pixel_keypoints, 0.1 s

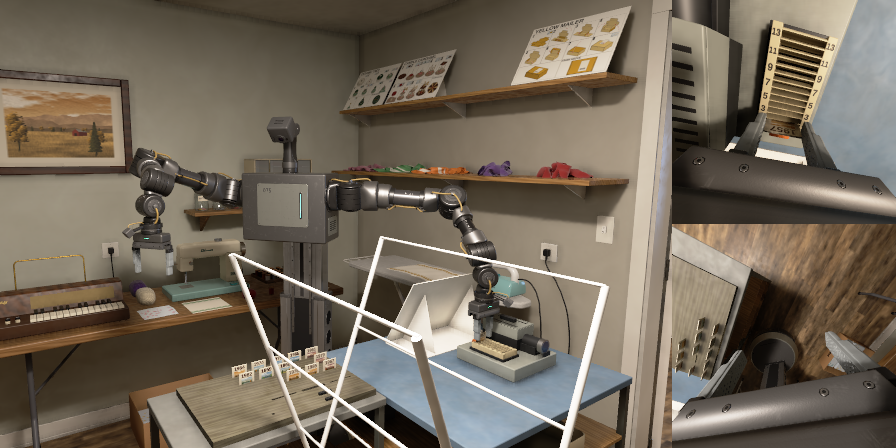R -588 148 1539, 0 99 14, -95 -4 30, 110. L 507 383 1648, 0 99 13, -82 7 -56, 49. Base. Camera 1502, 0 -99 -14

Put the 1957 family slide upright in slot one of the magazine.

R316512500 L646613501637668499652661502 B500500500
